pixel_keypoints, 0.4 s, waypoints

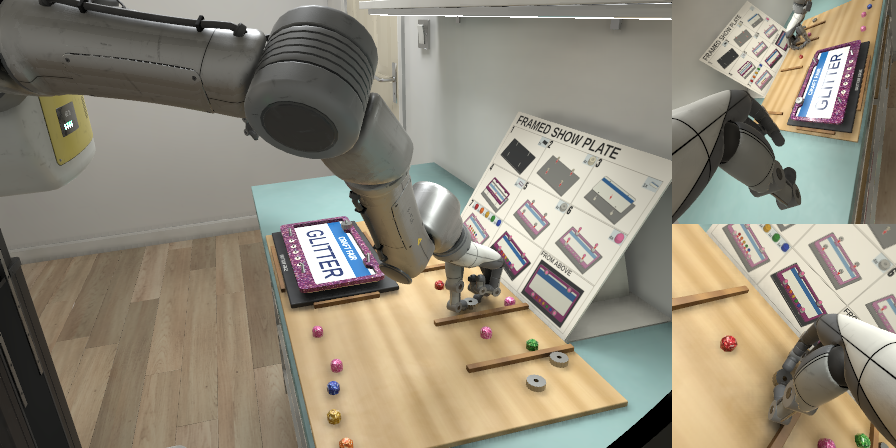R 229 138 889, 8 92 40, 84 -27 47, 8, tips 17 34 122, 18 70 123, 7 47 72, -11 45 63. L -175 -204 1254, 6 92 39, -84 -16 52, 18, tips 16 -27 122, 17 -75 124, 7 -47 80, -11 -43 72. Base. Camera 500, -7 -92 -39

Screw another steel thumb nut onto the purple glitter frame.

R624489496619589498627584494t500506499i501494498m500501497r500500498 L421297500422372498432374501t500500500i499500500m500500501r500500500 B500500500
